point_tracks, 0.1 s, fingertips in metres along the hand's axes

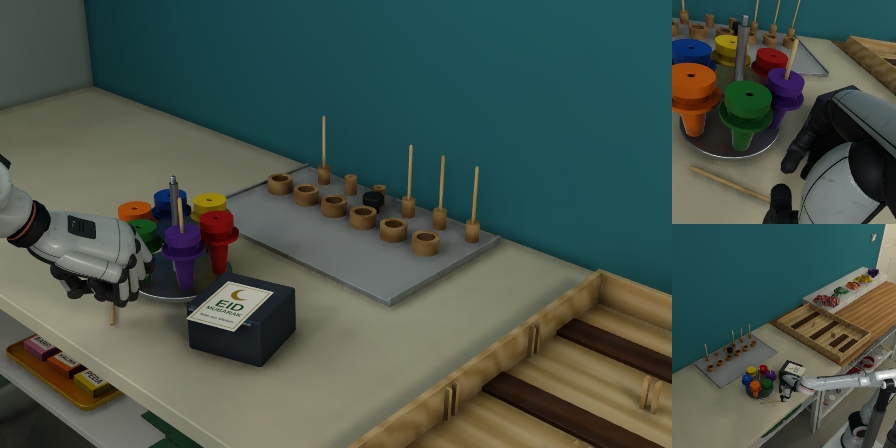R -337 103 1445, 0 69 73, 98 -14 14, 5, tips 25 46 154, 25 84 156, 9 62 104, -14 57 92, -30 56 83. Base. Camera 779, 0 -90 -44
0: (96.6, 237.4, 1.358)
1: (102.2, 292.8, 1.444)
2: (119.3, 290.3, 1.447)
3 thumb: (0.025, 0.046, 0.154)
4 index: (0.025, 0.084, 0.156)
5 middle: (0.009, 0.062, 0.104)
6 ring: (-0.014, 0.057, 0.092)
7 little: (-0.030, 0.056, 0.083)
base: (0.000, 0.000, 0.000)

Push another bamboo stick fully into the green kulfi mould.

0: (97.6, 248.2, 1.366)
1: (103.8, 302.6, 1.452)
2: (119.5, 300.2, 1.455)
3 thumb: (0.024, 0.048, 0.154)
4 index: (0.026, 0.085, 0.157)
5 middle: (0.009, 0.062, 0.106)
6 ring: (-0.014, 0.057, 0.093)
7 little: (-0.030, 0.056, 0.085)
